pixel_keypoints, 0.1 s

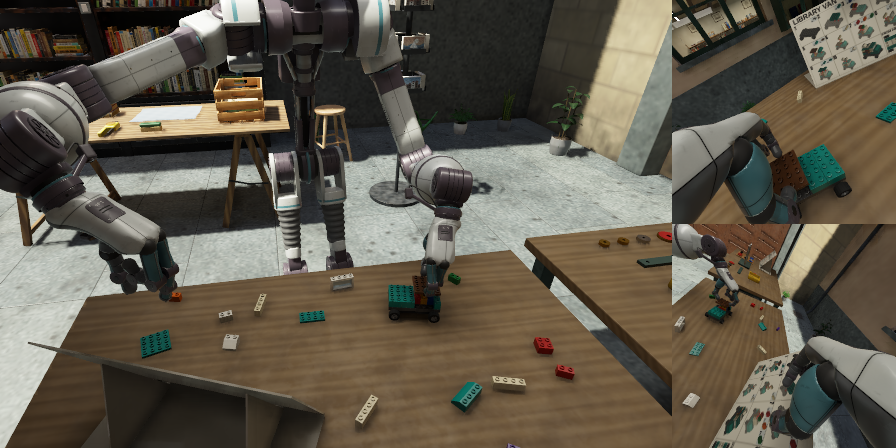R -300 100 624, 0 86 52, 96 13 -23, 26, tips 22 26 153, 22 90 155, 9 54 92. L 226 148 985, -11 84 52, 9 -52 85, 33, tips 24 -22 140, 24 -94 141, 9 -56 79. Base. Camera 723, -1 -86 -52

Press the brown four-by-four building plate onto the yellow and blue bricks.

R290496500300589499322597501t500500500i500500500m500500499 L603528499590580493591594506t500493498i501507498m500500500 B500500500
